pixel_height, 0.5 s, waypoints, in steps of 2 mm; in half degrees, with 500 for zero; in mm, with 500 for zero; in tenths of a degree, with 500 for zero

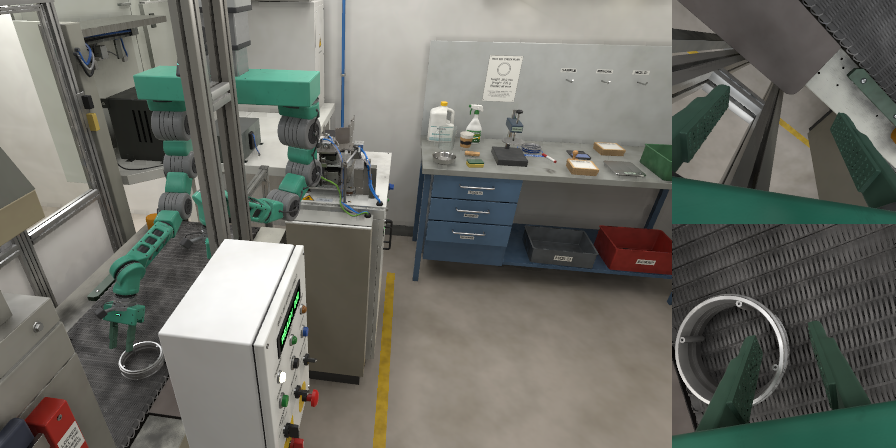R -655 994 942, -11 88 -46, -97 0 23, 46. L -352 776 1031, -4 100 -8, -31 6 95, 104. Base. Camera 1924, 0 50 86, 100 0 0

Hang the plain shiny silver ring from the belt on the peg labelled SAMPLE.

R123359447500500500500 L216274574
